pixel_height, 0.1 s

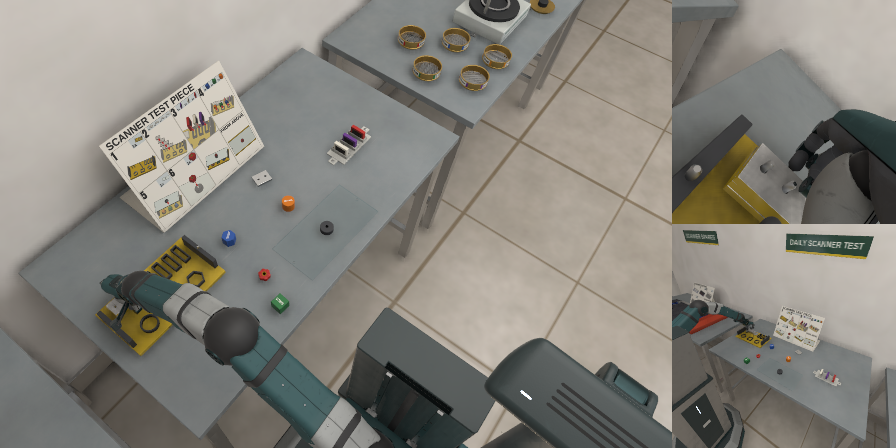R -486 1276 552, -2 100 1, -81 -2 59, 30, tips 16 16 107, 16 79 108, 6 44 73. Base. Camera 1301, 4 85 53, 100 -5 0

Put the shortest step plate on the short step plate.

R123300029500500500500t500500500i500500500m500500500 B500500500
